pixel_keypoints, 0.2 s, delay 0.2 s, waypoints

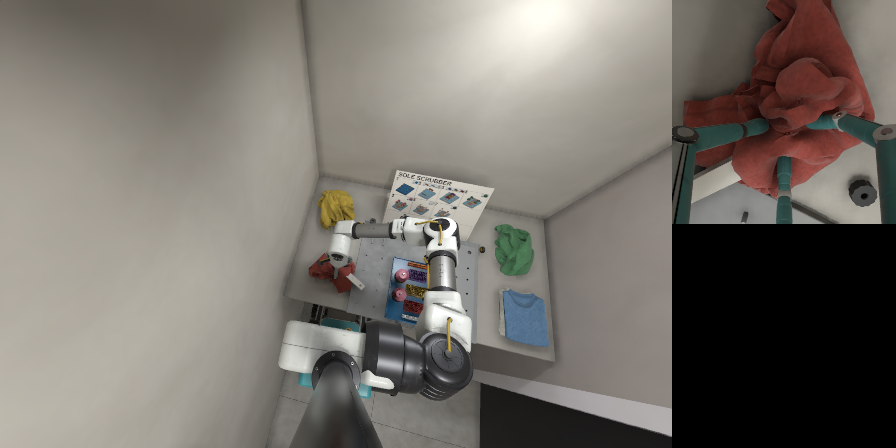R 10 203 1254, -1 40 92, 20 -90 40, 43, tips 0 -26 200, 29 16 199, -21 13 200. Base. Camera 2032, 0 -40 -92

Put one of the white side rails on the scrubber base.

R502552503501571504502555500t500501499i500501501m509494499 B500499500
